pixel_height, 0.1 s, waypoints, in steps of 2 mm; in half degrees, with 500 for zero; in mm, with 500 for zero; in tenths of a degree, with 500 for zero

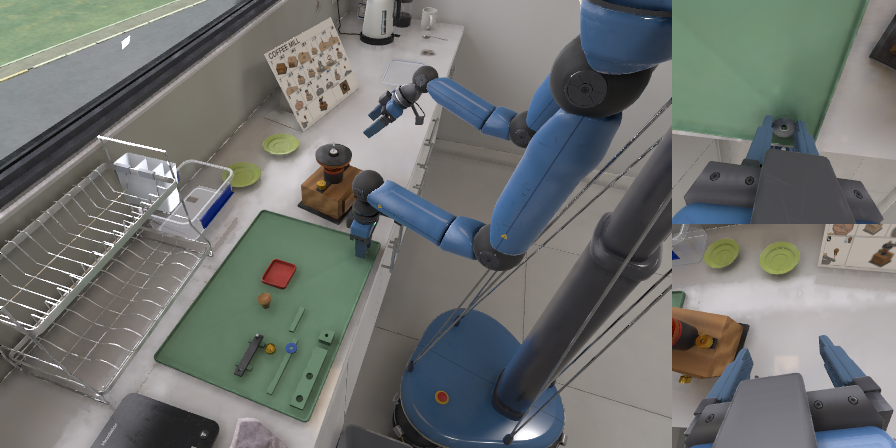R 120 735 1171, -64 75 13, 20 0 98, 94. L 81 858 747, 0 100 0, 37 0 93, 31. Base. Camera 1737, 1 71 70, 100 -1 0

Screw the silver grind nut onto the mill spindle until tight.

R370123501500501500500 L362244446500501499469 B500500500
